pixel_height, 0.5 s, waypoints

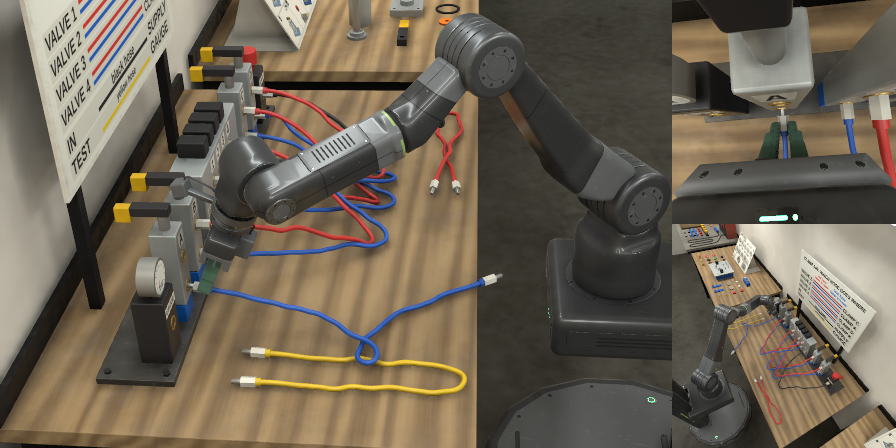R -247 947 1311, -39 92 5, 12 0 99, 13. Base. Camera 1025, -3 54 84, 100 5 0

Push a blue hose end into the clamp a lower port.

R202278082500500502487 B500500500
